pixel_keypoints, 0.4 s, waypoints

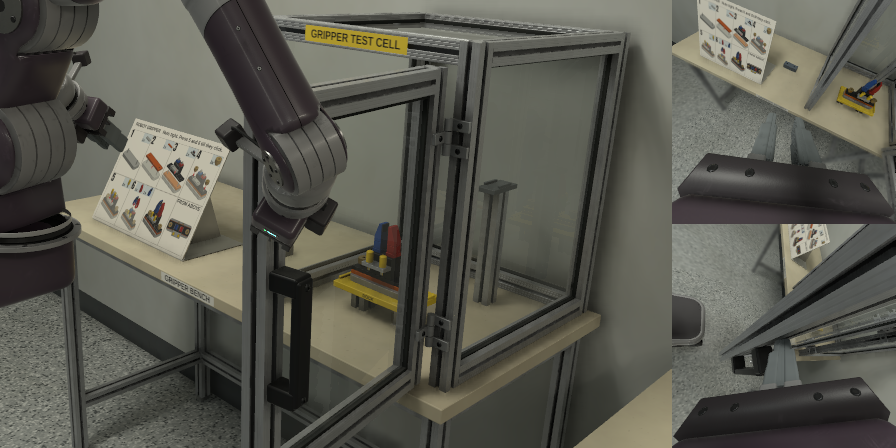R -59 3 936, -14 31 94, 47 -81 34, 0. L -400 -149 1420, 30 37 88, 91 18 -39, 24. Base. Camera 711, 4 -95 -32

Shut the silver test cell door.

R400420573388484562399462564 L238325500287377500268372500 B500500500
